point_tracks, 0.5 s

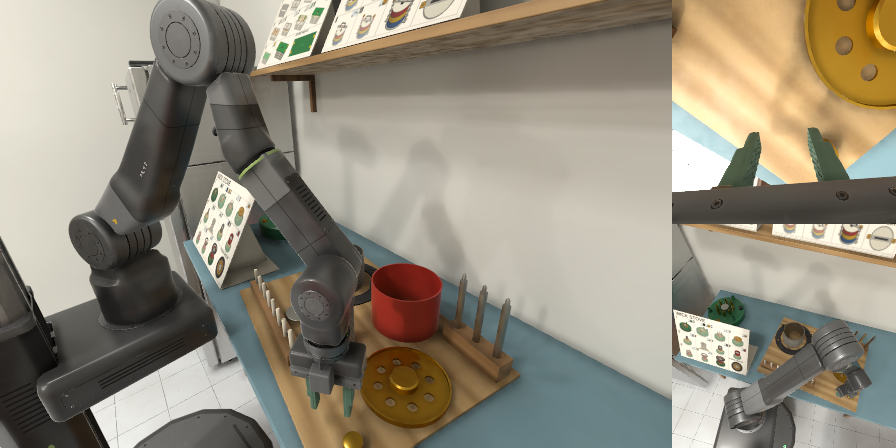R -8 298 511, 4 92 39, 96 7 -26, 46. Base. Camera 520, -4 -92 -39
0: (326.8, 346.8, 0.465)
1: (311.8, 397.6, 0.520)
2: (349.7, 406.4, 0.503)
base: (0.000, 0.000, 0.000)

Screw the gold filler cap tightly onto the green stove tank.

0: (335.0, 347.5, 0.445)
1: (318.5, 400.2, 0.500)
2: (358.2, 409.4, 0.483)
